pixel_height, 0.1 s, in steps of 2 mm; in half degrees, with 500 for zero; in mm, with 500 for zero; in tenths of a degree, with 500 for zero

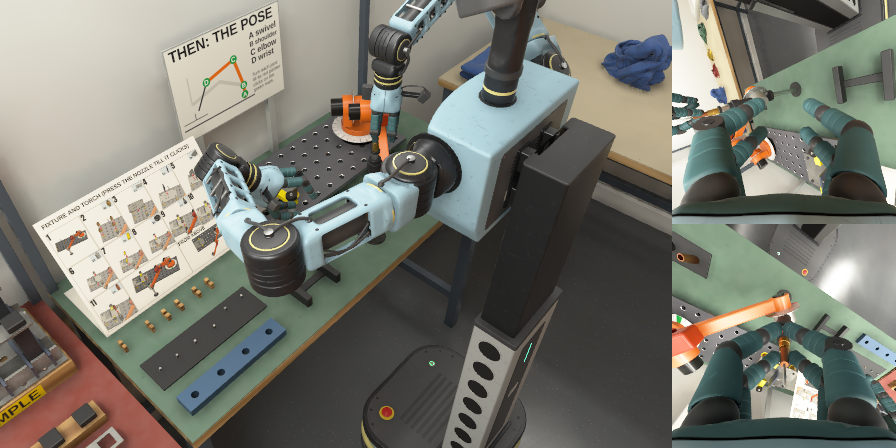R 105 792 1082, 0 100 0, -20 0 -98, 0, tips 19 -9 130, 19 7 129, -19 12 131, -19 -12 131. L -81 857 938, 69 67 28, -60 74 -31, 38, tips 18 27 131, 19 -27 131, -19 -27 131, -19 27 131. Base. Camera 1987, 0 70 71, 100 1 0

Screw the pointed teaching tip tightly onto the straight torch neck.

R383132598500467500518t500493501i500511502m500506500r500494500 L300199565500500500501t500500500i500500500m500500500r500499500
